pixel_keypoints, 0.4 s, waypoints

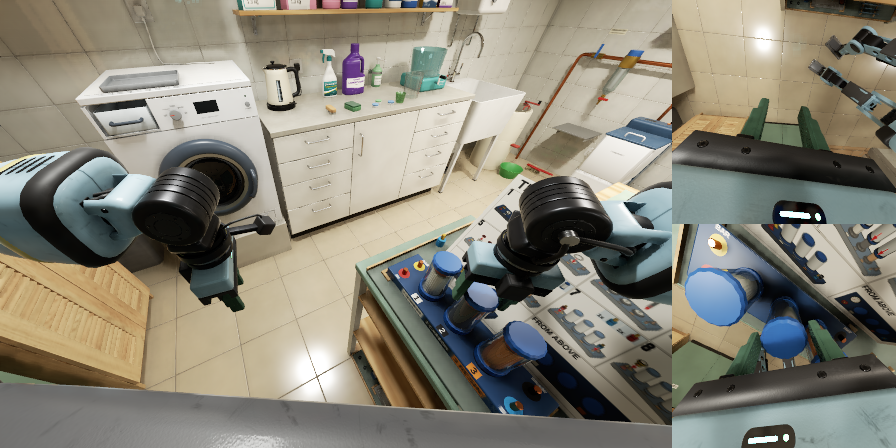R 265 136 414, 0 71 71, 96 19 -19, 66. L -183 126 412, 0 71 71, 32 67 -67, 42. Base. Head 3 45. Camera 1395, 0 -71 -71

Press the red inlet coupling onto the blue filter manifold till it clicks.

R680547488620599489667614492 L375539500401623499400580499 B500500500
